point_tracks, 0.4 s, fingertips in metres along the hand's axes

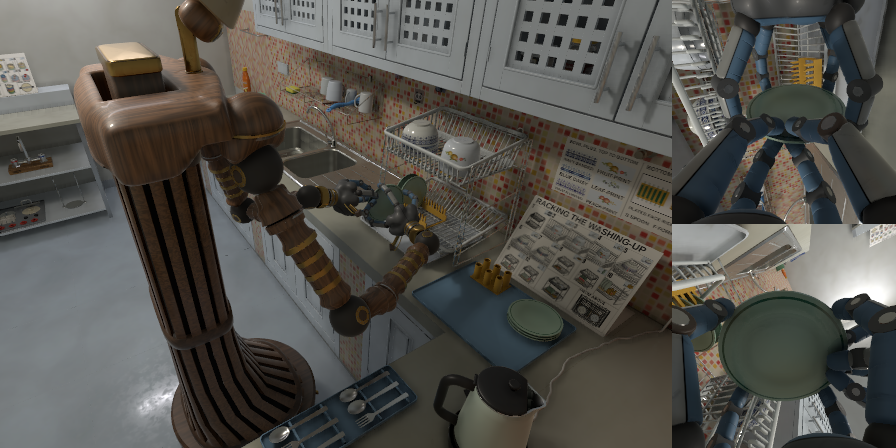R 193 -78 1560, -38 -50 78, -31 -72 -62, 153, tips 0 -88 179, 86 -1 179, 0 84 179, -86 -1 179. L 134 -99 1524, 80 -4 60, 16 98 -15, 12, tips 0 16 179, 13 0 180, -1 -16 180, -14 0 180. Base. Camera 980, 0 -84 -54
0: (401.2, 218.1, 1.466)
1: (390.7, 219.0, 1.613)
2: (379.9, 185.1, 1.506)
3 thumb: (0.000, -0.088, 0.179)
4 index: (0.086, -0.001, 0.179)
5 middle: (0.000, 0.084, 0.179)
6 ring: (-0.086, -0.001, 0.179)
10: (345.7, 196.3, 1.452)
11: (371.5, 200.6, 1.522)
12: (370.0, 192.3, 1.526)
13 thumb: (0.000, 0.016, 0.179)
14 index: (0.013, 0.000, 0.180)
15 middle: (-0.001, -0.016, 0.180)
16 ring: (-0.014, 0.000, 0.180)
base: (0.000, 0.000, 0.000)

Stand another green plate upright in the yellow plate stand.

0: (401.2, 218.0, 1.466)
1: (390.2, 217.5, 1.608)
2: (380.3, 186.6, 1.511)
3 thumb: (0.000, -0.074, 0.179)
4 index: (0.063, 0.000, 0.179)
5 middle: (0.001, 0.063, 0.178)
6 ring: (-0.063, 0.000, 0.179)
10: (345.7, 196.4, 1.452)
11: (371.3, 199.0, 1.523)
12: (370.4, 193.9, 1.526)
13 thumb: (0.000, -0.002, 0.169)
14 index: (-0.009, 0.000, 0.165)
15 middle: (0.000, 0.009, 0.165)
16 ring: (0.010, 0.001, 0.165)
